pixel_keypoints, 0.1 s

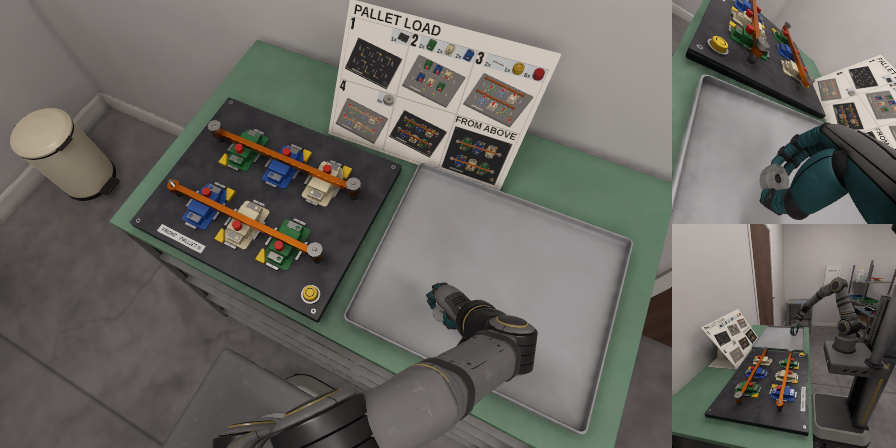R 192 161 796, 7 44 90, -37 -82 43, 23, tips 13 22 104, 21 57 105, 6 57 105. Base. Camera 869, -7 -44 -90

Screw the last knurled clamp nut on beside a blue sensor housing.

R577550526575595527568576518t502513496i499494499m500494499 B500500500
